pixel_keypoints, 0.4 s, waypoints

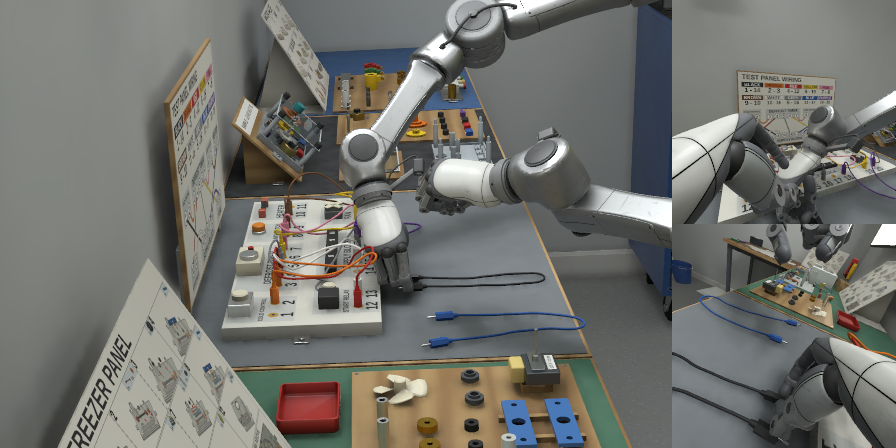R 117 104 1818, 30 89 33, -3 36 -93, 0, tips 17 37 122, 19 58 124, 7 47 71, -11 46 63. L 158 -31 1710, -20 43 88, 95 31 6, 11, tips 15 -32 134, 17 -71 135, 7 -47 80, -11 -43 71. Base. Camera 734, -5 -94 -34

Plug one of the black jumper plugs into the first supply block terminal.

R550492500570586501571595498t501513495i502489494m500501500r500500500 L623417504610477504589465504t500501500i500500500m500500499r500499499 B500500500
